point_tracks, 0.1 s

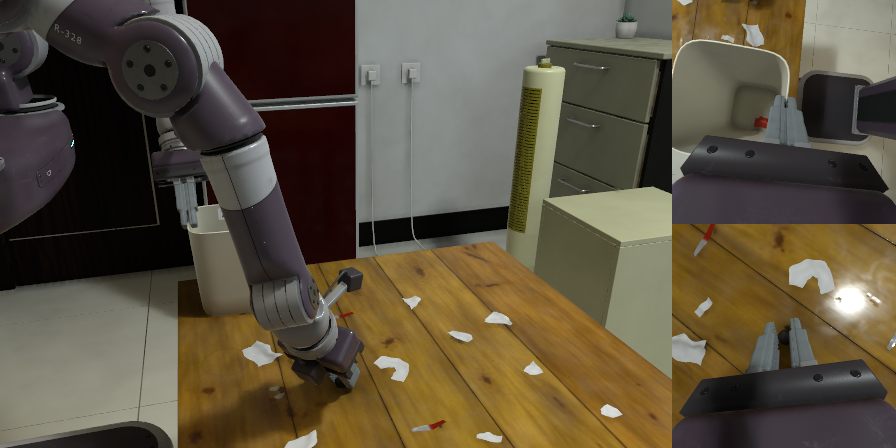R 9 211 804, 29 58 76, 86 18 -47, 19. L -252 -6 974, 17 96 -21, -98 14 -15, 3. Camera 1092, -2 -93 -37
0: (313.8, 336.3, 0.712)
1: (329.4, 368.1, 0.813)
2: (353.2, 376.5, 0.794)
10: (180.1, 153.7, 0.999)
11: (181.3, 220.1, 0.972)
12: (194.8, 218.3, 0.976)

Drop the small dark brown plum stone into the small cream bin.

0: (311.0, 320.4, 0.698)
1: (333.0, 356.7, 0.795)
2: (345.6, 361.0, 0.785)
10: (180.1, 154.2, 0.999)
11: (182.2, 220.5, 0.972)
12: (194.1, 218.9, 0.975)
